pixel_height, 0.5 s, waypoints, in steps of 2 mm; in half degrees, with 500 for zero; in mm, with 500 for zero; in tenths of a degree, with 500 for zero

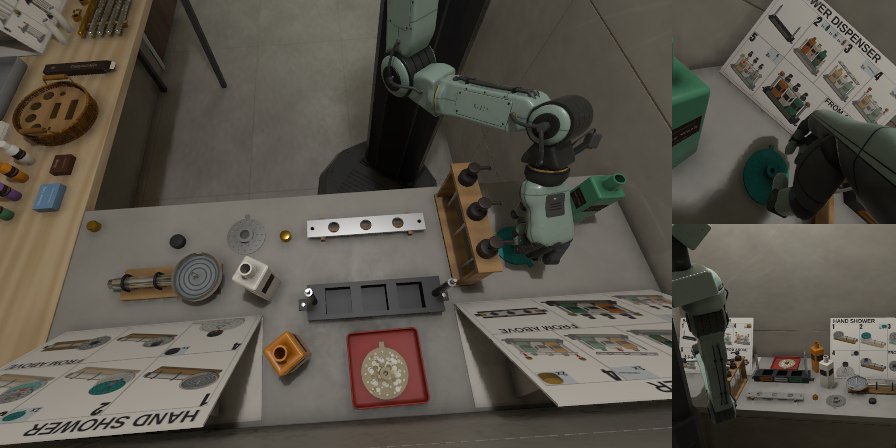R 385 620 223, 0 100 0, 17 0 -99, 21, tips 22 29 129, 23 84 131, 8 52 90, -14 49 80. Base. Camera 1468, -3 92 39, 100 3 0

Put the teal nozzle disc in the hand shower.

R513244403500500500501t500501500i500499500m500500500r500500499 B500500500
